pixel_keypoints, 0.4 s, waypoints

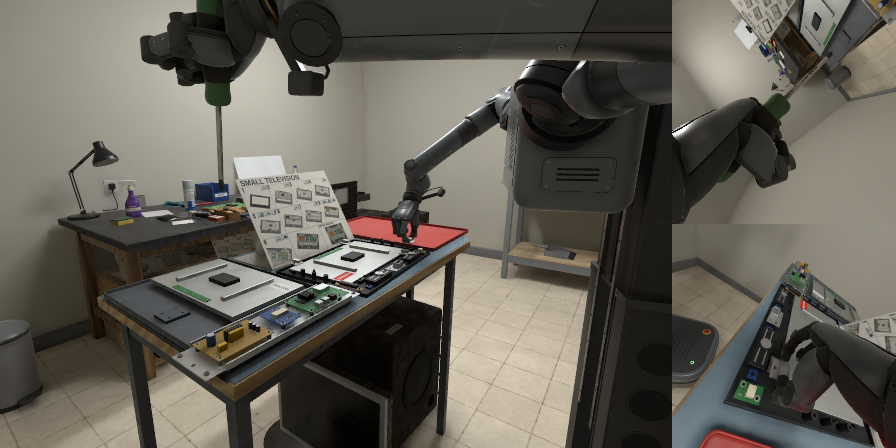R 238 58 1198, 7 99 15, -69 15 -70, 10, tips 17 27 108, 25 63 109, 6 44 65, -13 41 59. L -193 -165 369, -98 16 -8, 10 9 -99, 0, tips 23 -35 94, 25 -44 66, 6 -38 66, -13 -38 60. Base. Camera 370, -1 -98 -22

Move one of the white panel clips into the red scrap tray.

R583466556584516555581518561t500502499i500497498m500500500r500500500 L427236500306251501315262500t500499500i500499498m500501494r500500500 B500500500
